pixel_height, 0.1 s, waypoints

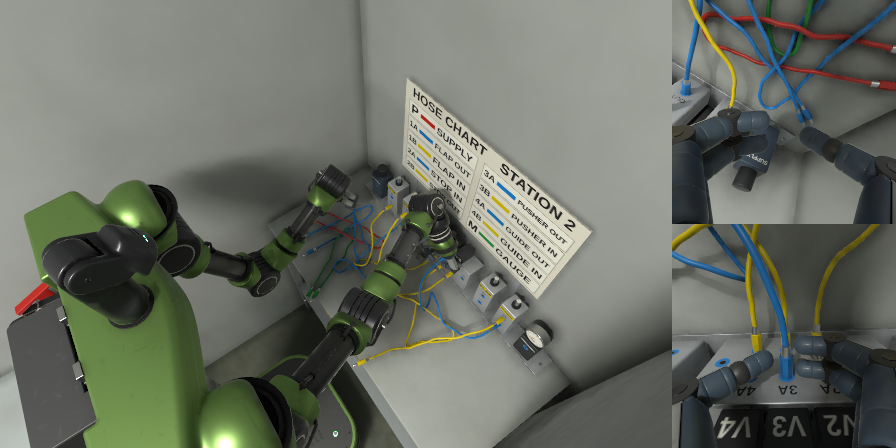R 196 1179 576, 3 100 2, -59 0 81, 17, tips 0 -18 130, 12 17 130, -12 16 130. L -87 1153 795, 33 92 21, -86 19 47, 25, tips 0 22 130, 12 -20 131, -12 -20 131. Base. Camera 1277, -8 85 52, 100 10 0

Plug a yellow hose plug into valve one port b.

R437260113502500499499t500500500i500501500m500500500 L343201124500500500500t500500500i500500500m500500500 B500500500
